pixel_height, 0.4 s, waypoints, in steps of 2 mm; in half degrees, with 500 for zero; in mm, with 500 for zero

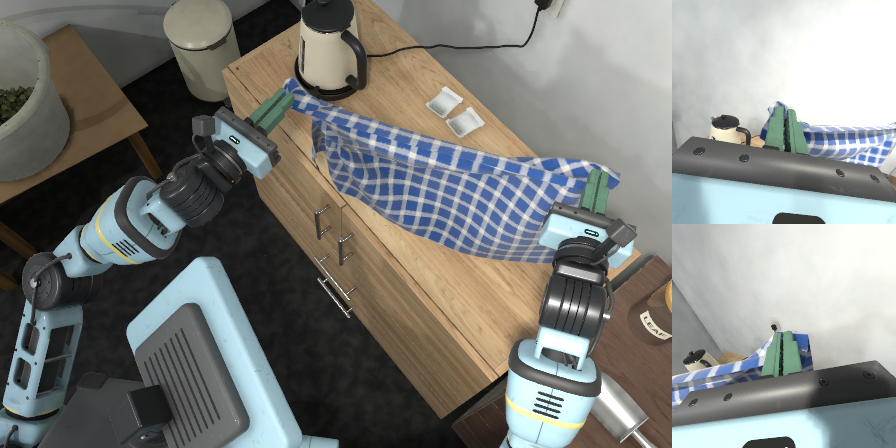R 364 779 406, 36 10 93, 93 -1 -36, 2. L -95 783 554, 63 -6 77, 77 0 -63, 4. Camera 1767, -2 92 40, 100 2 0

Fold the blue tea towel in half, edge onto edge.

R596179494500500500498 L282098492500500500496
